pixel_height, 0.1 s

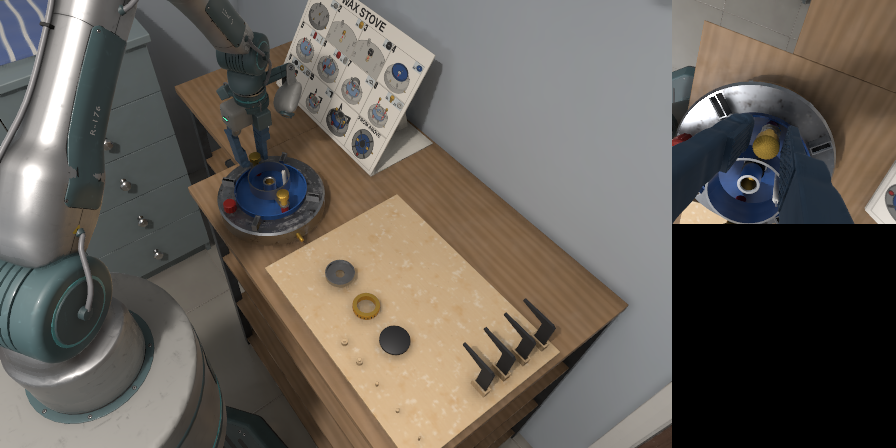R -169 797 827, 0 100 0, 79 0 61, 31. Camera 893, 0 78 62, 100 1 0

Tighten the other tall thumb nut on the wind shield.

R257152096500487500500
